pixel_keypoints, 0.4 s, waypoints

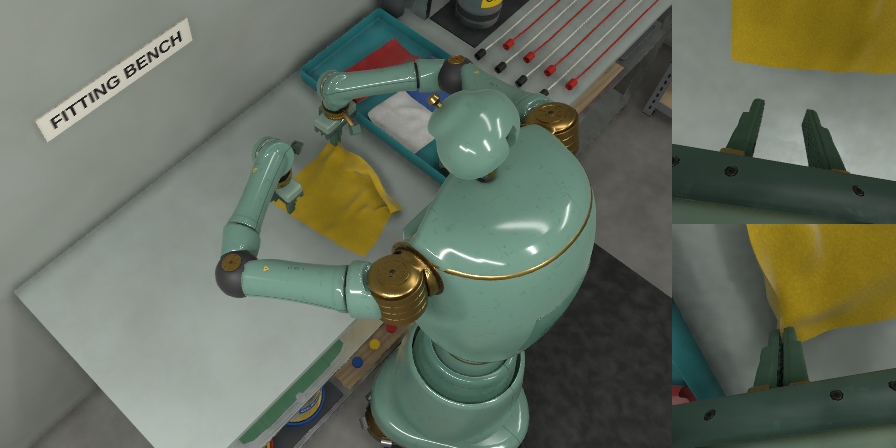R -2 -224 1888, -1 50 87, -66 65 -38, 2. L -126 -52 1706, 4 45 89, 72 61 -34, 40. Base. Camera 2330, 1 -49 -87

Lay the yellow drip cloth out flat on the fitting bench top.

R498336508501373508494383507 L441429500456478500439456500 B500500500
